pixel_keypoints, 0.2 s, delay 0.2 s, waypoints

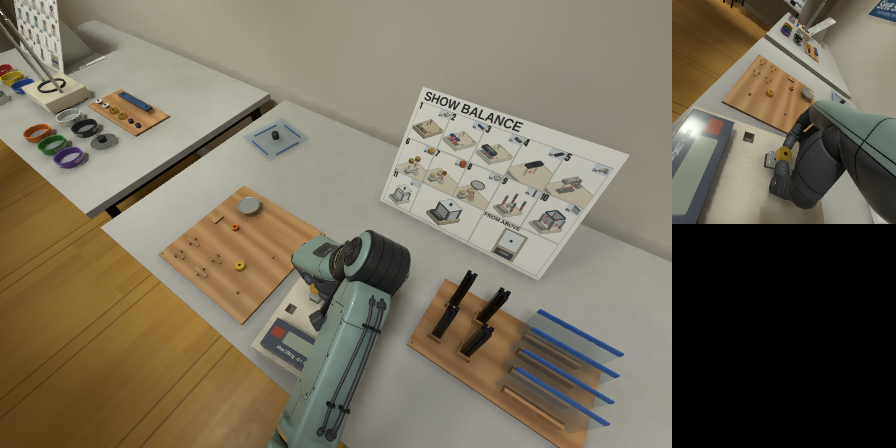R -36 131 652, 3 61 79, -66 -58 47, 9, tips 22 36 129, 24 75 130, 8 53 78, -13 50 69. Base. Camera 661, -3 -61 -79

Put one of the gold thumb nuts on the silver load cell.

R476548502485601504478589499t501502499i501497499m500500500r500500500
